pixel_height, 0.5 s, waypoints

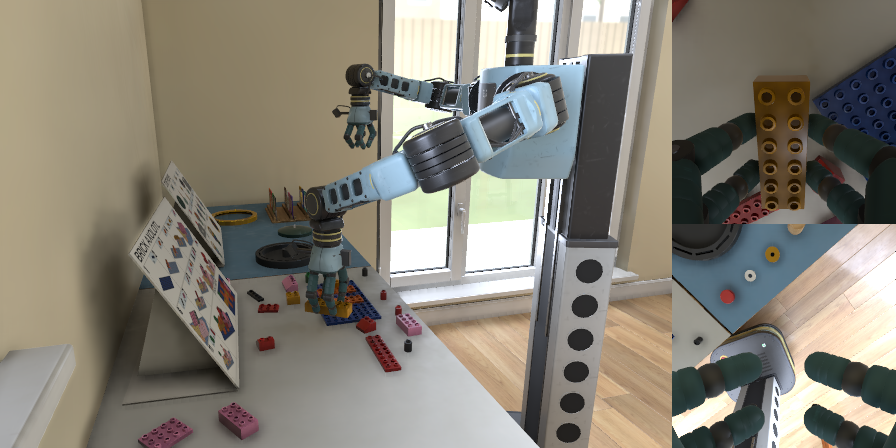R 72 194 1531, 0 100 0, 43 -1 90, 22, tips 19 -19 109, 19 19 109, -19 20 109, -19 -20 109. L -21 444 968, 0 100 0, 36 0 93, 25, tips 19 19 130, 19 -22 131, -19 -21 131, -19 20 131. Base. Camera 511, 0 27 96, 100 1 0

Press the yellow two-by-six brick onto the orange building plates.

R359150317500500500501t500500500m500500500r500500500 L336277076500592500486t500477489i500537480m500536479r500465481 B500500500
